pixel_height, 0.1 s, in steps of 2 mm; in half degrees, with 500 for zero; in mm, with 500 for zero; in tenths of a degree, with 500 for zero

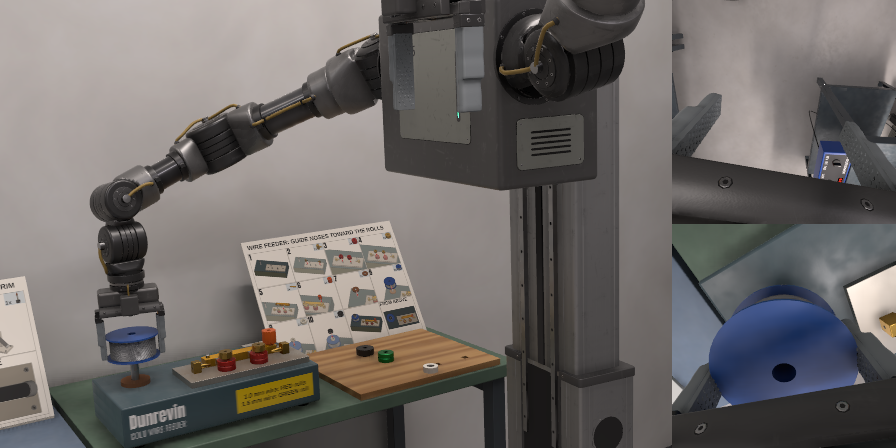R -413 505 1656, 0 100 0, 96 0 28, 97. L 91 31 859, 0 100 0, 41 0 -91, 110. Base. Camera 1417, -1 17 99, 100 5 0

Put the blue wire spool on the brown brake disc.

R132348456500500500490 L436097693500500500500 B500500500
